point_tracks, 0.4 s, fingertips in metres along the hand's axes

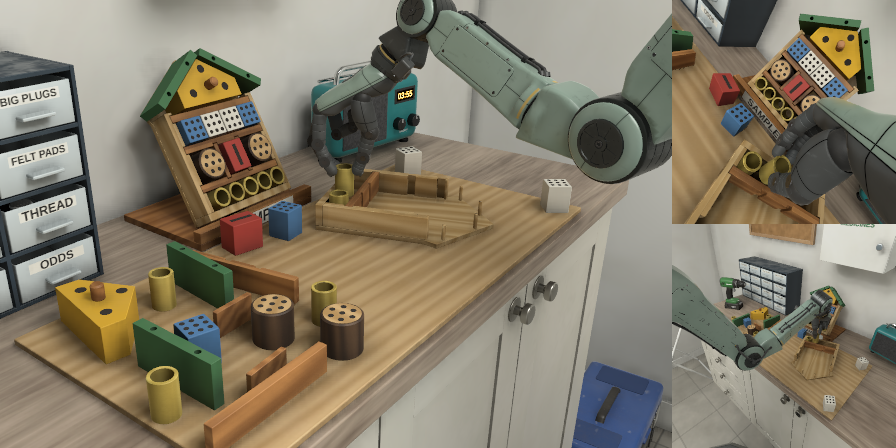R 13 -96 1135, 2 92 39, -95 -11 29, 21, tips 19 34 149, 31 73 150, 8 76 150, -14 51 67. Base. Camera 469, 0 -92 -40
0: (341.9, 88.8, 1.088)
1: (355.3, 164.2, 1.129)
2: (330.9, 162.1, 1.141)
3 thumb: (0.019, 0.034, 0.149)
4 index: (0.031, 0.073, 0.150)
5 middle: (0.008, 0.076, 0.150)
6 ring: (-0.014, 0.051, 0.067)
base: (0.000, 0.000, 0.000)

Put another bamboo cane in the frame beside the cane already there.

0: (341.9, 95.8, 1.090)
1: (350.8, 170.4, 1.134)
2: (335.2, 169.0, 1.141)
3 thumb: (0.022, 0.057, 0.142)
4 index: (0.029, 0.062, 0.147)
5 middle: (0.008, 0.065, 0.145)
